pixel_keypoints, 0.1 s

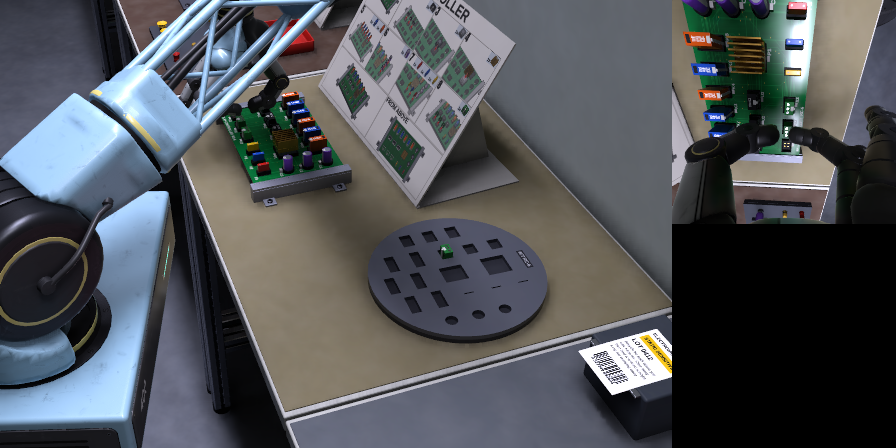R -157 -195 1630, 3 79 61, -95 22 -24, 10, tips 0 -18 157, 30 109 168, 0 16 160, -30 110 168. Camera 919, 0 -79 -62

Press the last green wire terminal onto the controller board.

R421246481436337482417343481t500500500i500513490m500500500r500513490
